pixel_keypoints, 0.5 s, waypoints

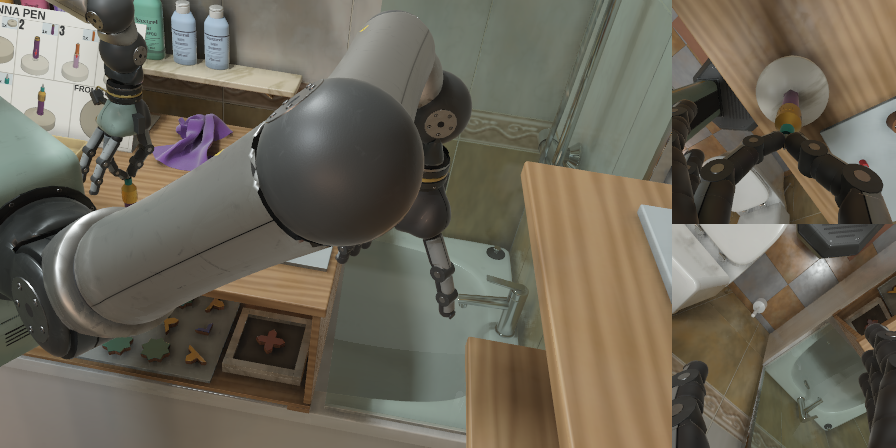R 79 63 815, -10 79 61, -74 -47 49, 126, tips 0 -75 145, 23 74 147, 0 74 147, -23 74 147. L -391 -100 1210, -16 82 55, 69 -31 66, 0, tips 0 10 144, 23 -78 145, 0 -6 147, -23 -77 146. Base. Camera 863, 10 -79 -61

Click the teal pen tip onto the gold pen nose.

R578457500 L290322496300407500282414492t500510500i500493496m500490500r500493496 B500500500
